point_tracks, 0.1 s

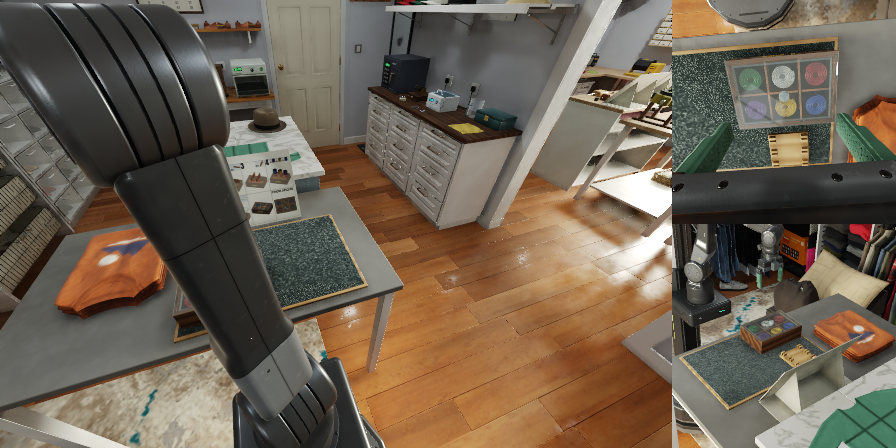R -347 15 624, 0 76 65, -94 21 -25, 110. Base. Camera 728, 0 -76 -64
0: (173.3, 187.1, 0.546)
1: (221.4, 223.3, 0.640)
2: (163.7, 234.8, 0.608)
base: (0.000, 0.000, 0.000)

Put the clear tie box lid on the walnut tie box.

0: (173.8, 188.0, 0.548)
1: (221.6, 224.1, 0.642)
2: (164.1, 235.5, 0.609)
